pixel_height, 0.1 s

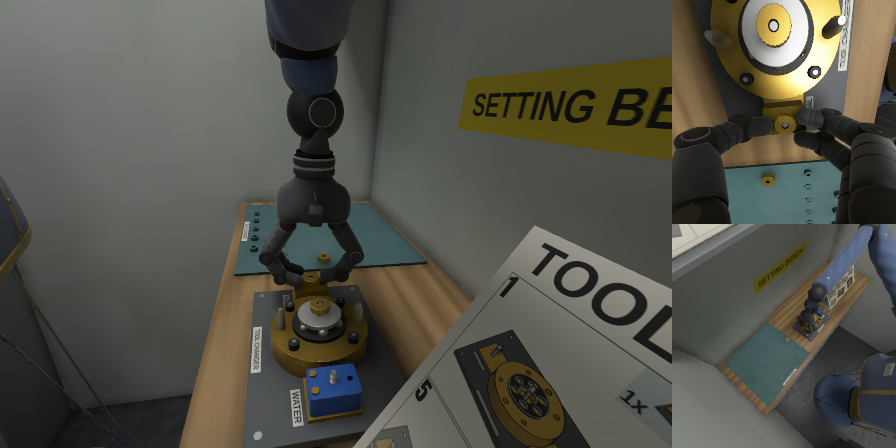R -27 274 435, 0 100 0, -100 0 -5, 26, tips 0 -25 159, 15 24 160, -15 23 160. Camera 328, 2 37 93, 100 -5 0

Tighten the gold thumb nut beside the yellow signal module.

R311279055500454500501t500500500i500500500m500500500
